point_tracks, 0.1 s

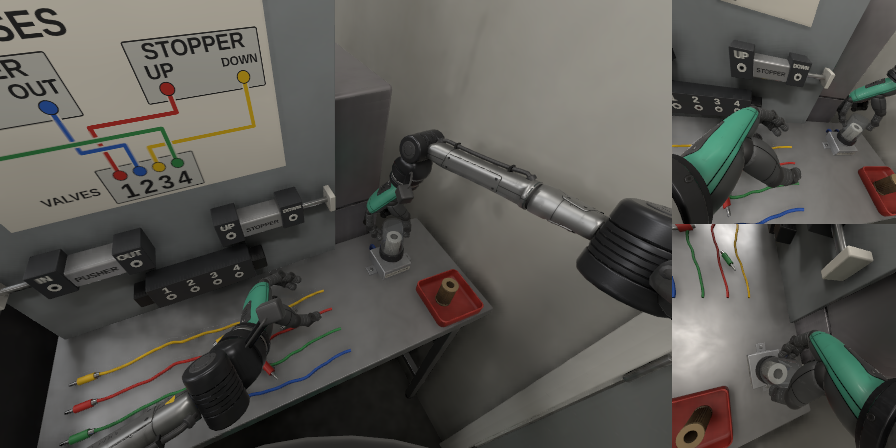R 128 20 695, 37 73 58, -87 4 50, 47, tips 16 17 124, 24 78 126, 6 81 125, -9 41 57, -21 40 52. L -59 133 545, 63 13 76, 55 61 -56, 62, tips 15 -8 124, 24 -85 125, 6 -85 126, -10 -40 66, -22 -39 60. Base. Head -2 47. Camera 640, 0 -68 -73
0: (376.2, 189.8, 0.626)
1: (406.0, 231.4, 0.678)
2: (377.7, 232.1, 0.712)
3: (0.016, 0.017, 0.124)
4: (0.024, 0.078, 0.126)
5: (0.006, 0.081, 0.125)
6: (-0.009, 0.041, 0.057)
7: (-0.021, 0.040, 0.052)
10: (243.7, 302.4, 0.453)
11: (313.7, 316.1, 0.522)
12: (290.9, 281.2, 0.568)
13: (0.015, -0.008, 0.124)
14: (0.024, -0.085, 0.125)
15: (0.006, -0.085, 0.126)
16: (-0.010, -0.040, 0.066)
17: (-0.022, -0.039, 0.060)
base: (0.000, 0.000, 0.000)
head: (-0.034, 0.819)

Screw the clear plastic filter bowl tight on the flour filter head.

0: (382.8, 183.8, 0.639)
1: (401.8, 234.6, 0.676)
2: (384.5, 228.9, 0.715)
3: (0.018, 0.047, 0.116)
4: (0.022, 0.060, 0.122)
5: (0.006, 0.062, 0.120)
6: (-0.010, 0.042, 0.056)
7: (-0.021, 0.041, 0.051)
10: (244.1, 302.6, 0.453)
11: (314.0, 316.3, 0.522)
12: (291.2, 281.3, 0.568)
14: (0.024, -0.086, 0.125)
17: (-0.021, -0.039, 0.060)
head: (-0.035, 0.819)
